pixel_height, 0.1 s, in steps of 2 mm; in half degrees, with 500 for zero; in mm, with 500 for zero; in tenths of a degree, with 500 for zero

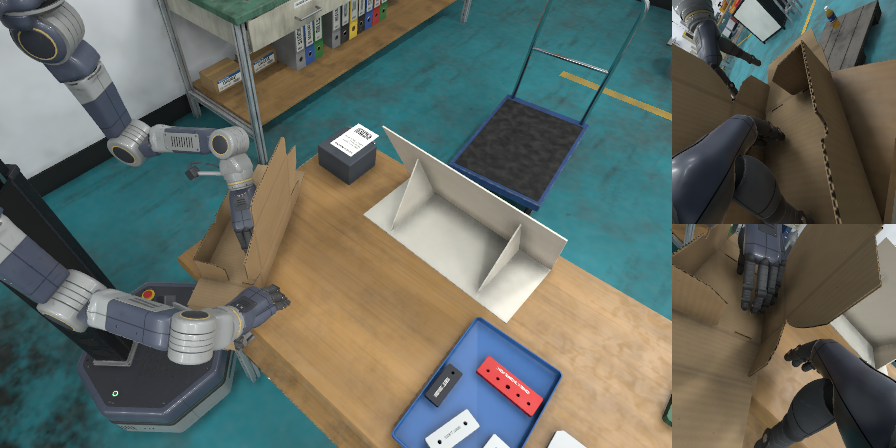R -167 819 388, 5 100 7, 50 -9 86, 96, tips 15 -12 123, 21 106 124, 4 106 125, -13 106 121, -28 104 102. L -202 843 612, 18 98 0, -12 3 99, 96, tips 16 12 122, 21 -100 126, 4 -106 125, -13 -107 122, -28 -103 103. Base. Camera 1708, 0 79 61, 100 0 0

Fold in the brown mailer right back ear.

R253325442501494500500t500500500i500500500m500500500r500501501l499500500 L253239428501500501490t500496501i500508502m500500500r500500500l500499499 B500500500
